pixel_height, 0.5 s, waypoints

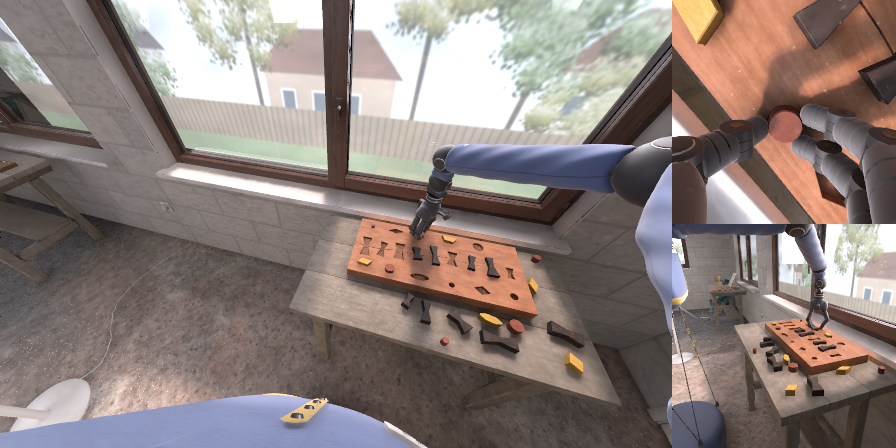R 371 727 675, -1 100 -1, -79 -1 -61, 23, tips 0 -25 176, 15 24 178, -15 18 177. Base. Camera 791, 0 71 71, 100 0 0

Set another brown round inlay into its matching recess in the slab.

R425229084500500500523t500491500i500510500m500515500 B500500500
